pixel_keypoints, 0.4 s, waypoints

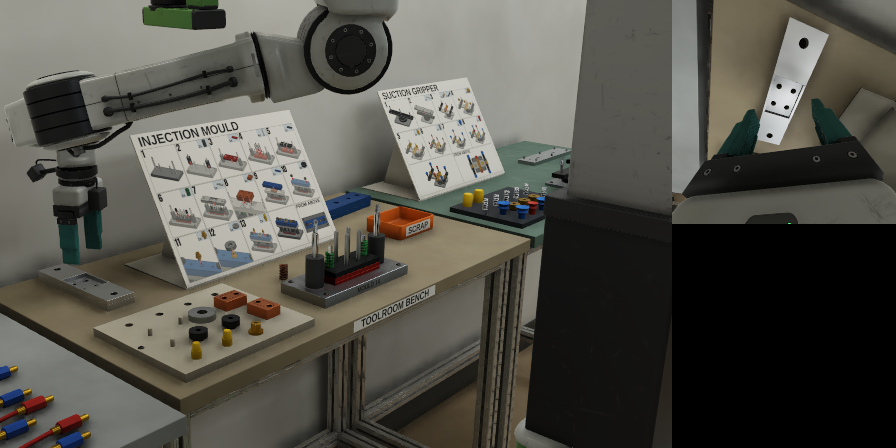R -451 45 1482, -2 96 30, 18 -29 94, 74. Base. Camera 570, 2 -95 -30

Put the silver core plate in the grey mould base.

R244459504226566510270545498 B500500500
